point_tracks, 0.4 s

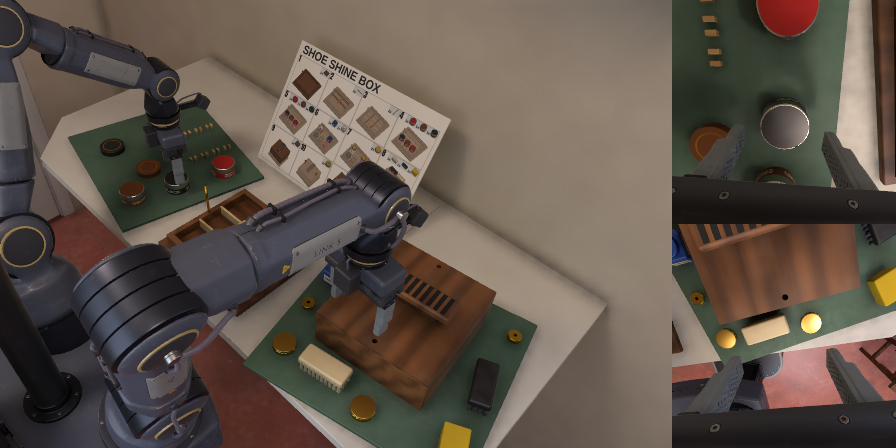R 34 123 869, -6 70 71, 68 55 -49, 80. L -362 -127 1305, -5 71 71, 48 64 -60, 74. Base. Camera 1825, 5 -70 -71
0: (365.5, 252.2, 0.784)
1: (335.1, 285.8, 0.893)
2: (382.0, 327.6, 0.844)
10: (164.2, 121.5, 1.220)
11: (179.2, 178.7, 1.276)
12: (166.2, 154.1, 1.333)
base: (0.000, 0.000, 0.000)

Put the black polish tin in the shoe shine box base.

0: (365.7, 252.1, 0.784)
1: (335.3, 285.8, 0.894)
2: (382.2, 327.5, 0.845)
10: (165.4, 124.3, 1.224)
11: (180.4, 181.1, 1.281)
12: (167.2, 156.4, 1.338)
